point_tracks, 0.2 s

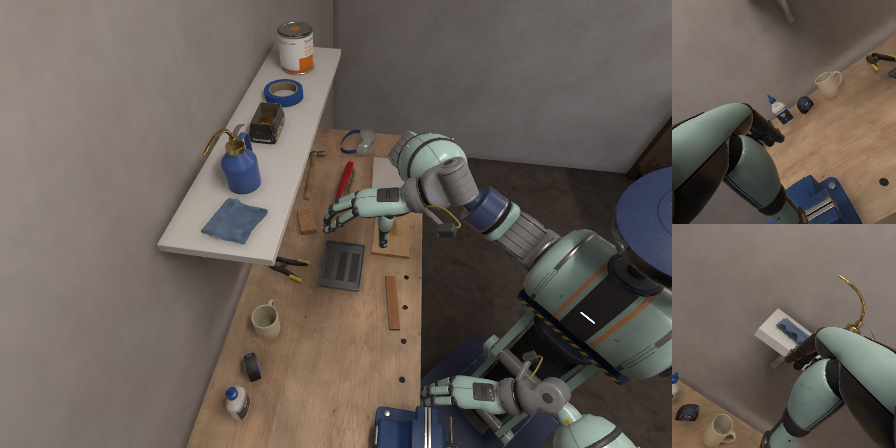R 40 22 739, -32 58 75, -94 -29 -18, 96, tips 15 -12 123, 21 106 124, 4 106 125, -13 107 122. L 255 389 834, -22 59 77, 96 27 7, 96, tips 15 12 123, 21 -101 126, 4 -106 125, -13 -107 122. Camera 1144, 0 -64 -76
0: (379.9, 196.1, 0.648)
1: (381.8, 242.3, 0.749)
2: (327.6, 225.7, 0.728)
3: (0.015, -0.012, 0.123)
4: (0.021, 0.106, 0.124)
5: (0.004, 0.106, 0.125)
6: (-0.013, 0.107, 0.122)
10: (475.9, 382.1, 0.741)
11: (472.6, 402.2, 0.838)
12: (424.1, 390.0, 0.830)
13: (0.015, 0.012, 0.123)
14: (0.021, -0.101, 0.126)
15: (0.004, -0.106, 0.125)
16: (-0.013, -0.107, 0.122)

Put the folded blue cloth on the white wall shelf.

done
